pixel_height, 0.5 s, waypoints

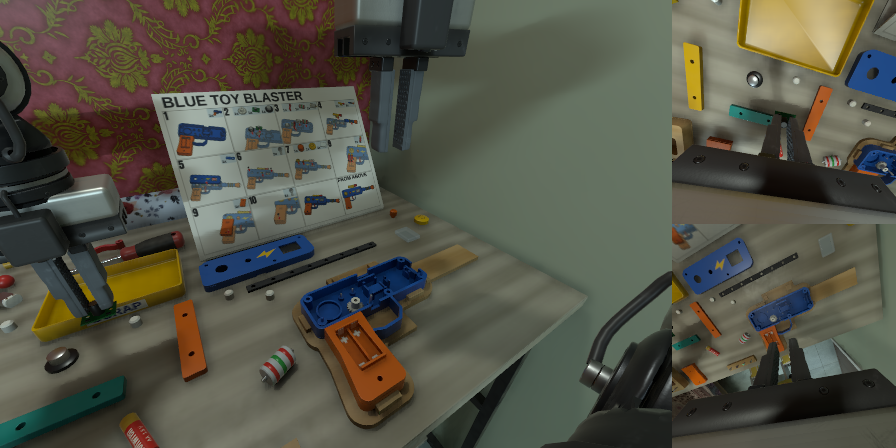R 58 66 295, 0 100 0, 94 0 34, 15. L -257 212 209, 0 100 0, 84 0 55, 10. Base. Head -35 30. Camera 308, 0 50 87, 100 0 0

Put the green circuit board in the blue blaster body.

R391137242 L091297097500500500498 B501500409
